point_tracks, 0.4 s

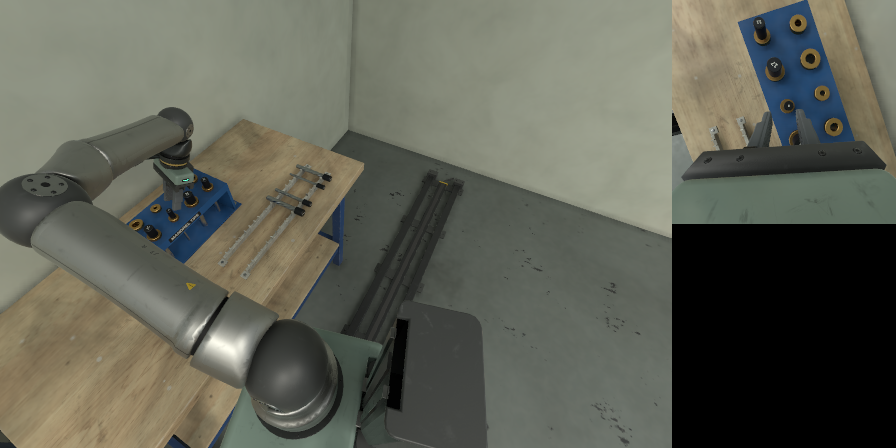R -447 -63 828, -34 74 58, -72 -60 35, 34. Base. Camera 826, 0 -60 -80
0: (172.8, 162.3, 0.758)
1: (176.8, 205.8, 0.818)
2: (166.4, 194.4, 0.837)
base: (0.000, 0.000, 0.000)

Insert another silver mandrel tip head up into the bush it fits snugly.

0: (189.8, 161.5, 0.751)
1: (197.7, 200.6, 0.832)
2: (182.5, 190.0, 0.837)
